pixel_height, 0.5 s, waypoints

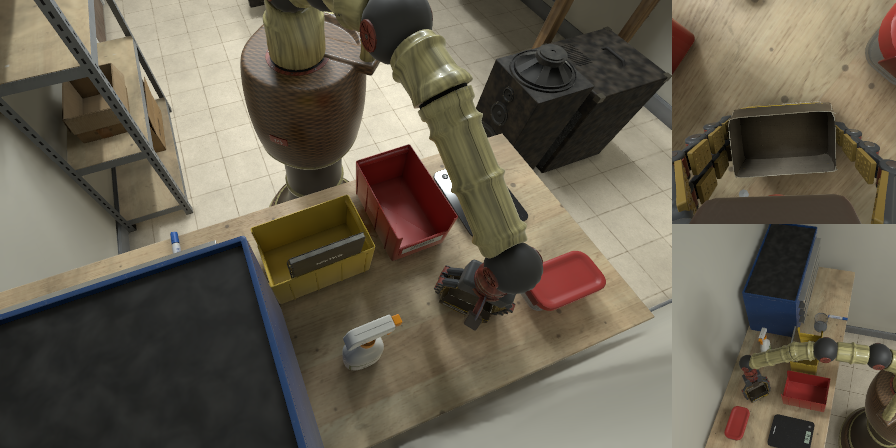R 290 789 262, 8 98 16, 88 0 -48, 112. Camera 807, -1 87 50, 100 1 0

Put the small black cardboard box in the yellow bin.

R474289086500502500488
